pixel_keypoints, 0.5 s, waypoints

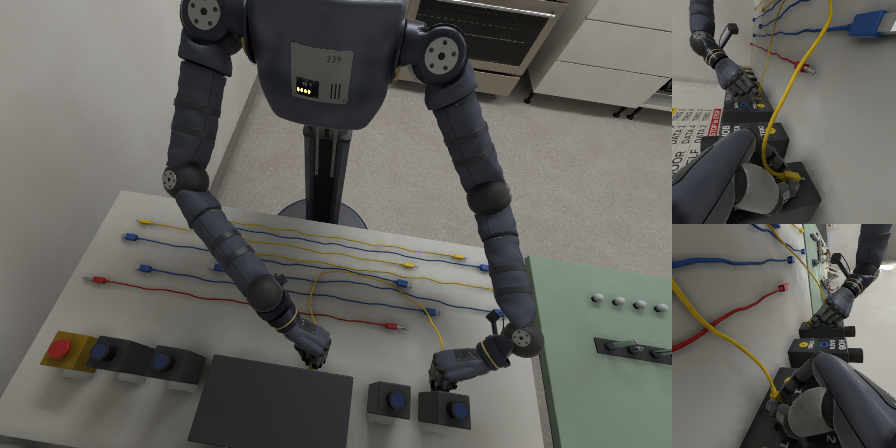R -57 325 741, -7 93 36, 100 6 4, 0, tips 25 40 123, 16 57 125, 7 45 62, -10 44 56, -22 42 51. L 237 377 733, -21 91 35, 97 25 -6, 0, tips 19 -38 124, 16 -57 125, 7 -45 63, -10 -43 56, -22 -42 50. Base. Camera 850, 7 -48 -87

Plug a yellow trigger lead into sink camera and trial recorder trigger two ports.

R477646502468709501480709502t500496500i499504500m500500500r500500500l500500500 L615665530605726528596724527t496491497i502512496m500500499r499499498l500499499 B500500500
